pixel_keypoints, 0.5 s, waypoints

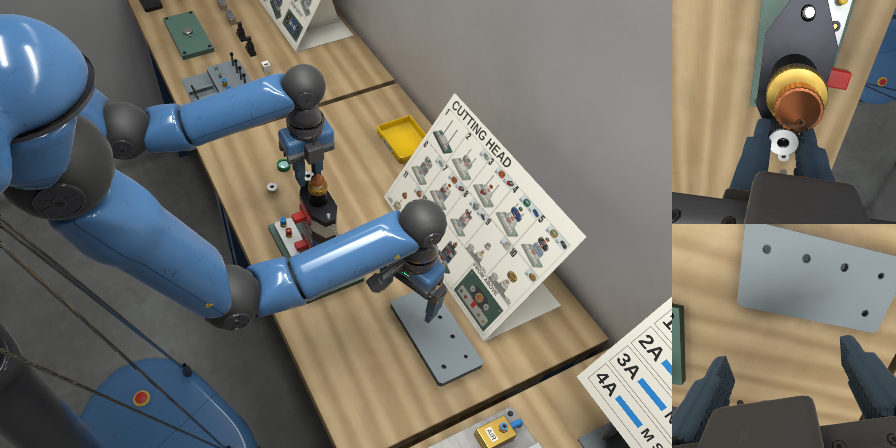R 135 136 1129, 0 62 79, 74 53 -41, 94. L -56 -98 1217, 0 62 79, -90 34 -27, 25. Base. Camera 1105, 0 -62 -79

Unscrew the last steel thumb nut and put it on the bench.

R578553500 L469357497467426500477422494 B500500500
